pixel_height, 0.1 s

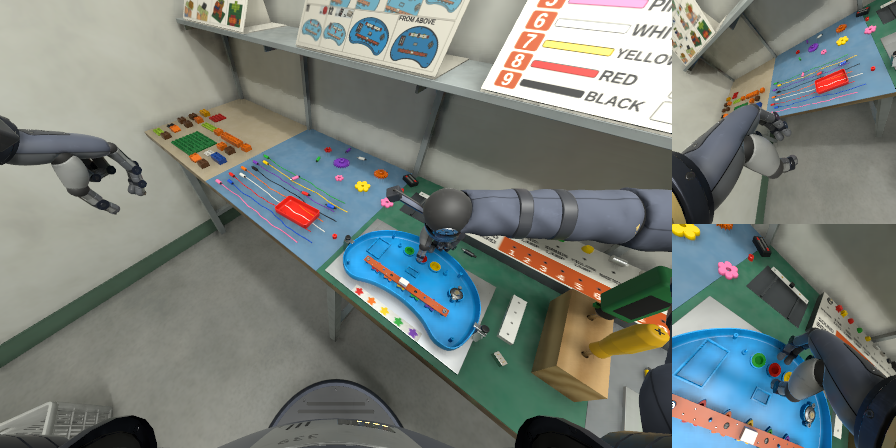R 219 472 323, -8 99 -12, 65 14 75, 31, tips 15 24 125, 24 70 125, 6 70 126, -10 40 66, -22 39 59. L -361 264 293, 0 100 0, -25 0 -97, 31, tips 15 -23 125, 24 -69 126, 6 -70 126, -10 -41 65, -22 -39 59. Base. Head 0 49. Camera 533, 0 75 66, 100 0 0

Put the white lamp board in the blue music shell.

R425248066500500500497t500503499i500499499m500498499l500500500 L122196269500500500499t500500500m500500500r500500499l500500500 B500500500 E500499
